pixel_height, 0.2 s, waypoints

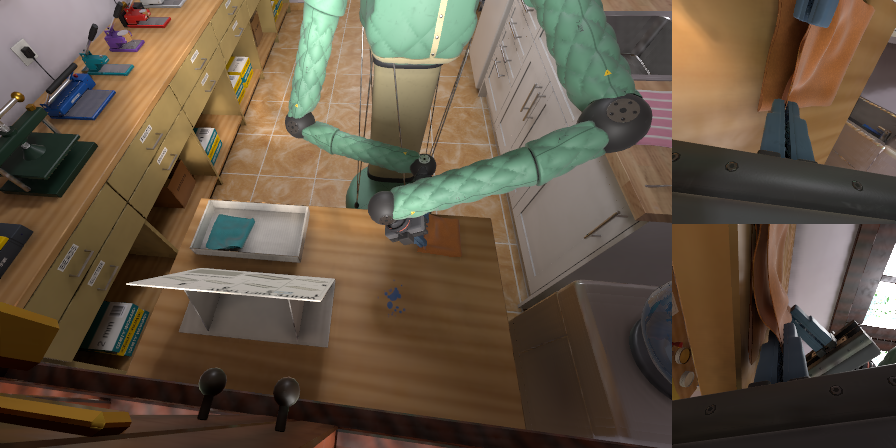R 237 842 529, -11 10 -99, 33 -94 -13, 2. L 215 832 443, 59 80 -7, 80 -59 -10, 2. Base. Camera 868, -4 85 53, 100 5 0

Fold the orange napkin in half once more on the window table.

R421219023499500494498 L419242032500500498498 B500500500
